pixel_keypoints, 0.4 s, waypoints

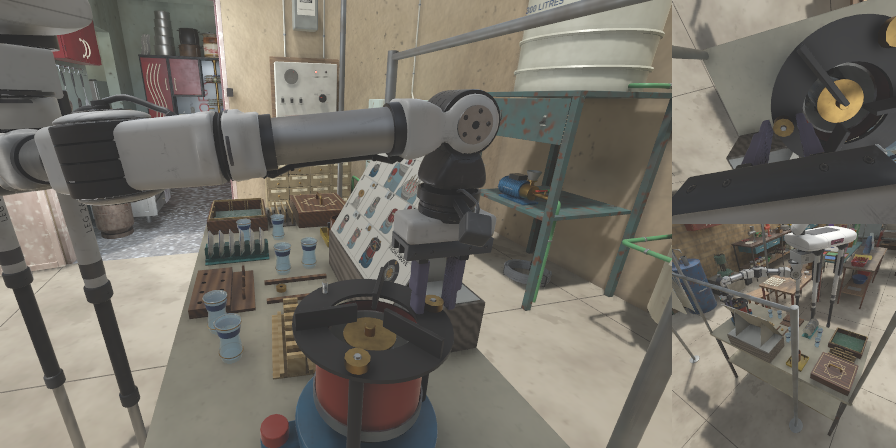R 127 100 440, -2 94 35, -97 7 -23, 34. Base. Camera 471, 2 -94 -35

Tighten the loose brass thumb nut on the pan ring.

R608482499598606504595617494 B500500500
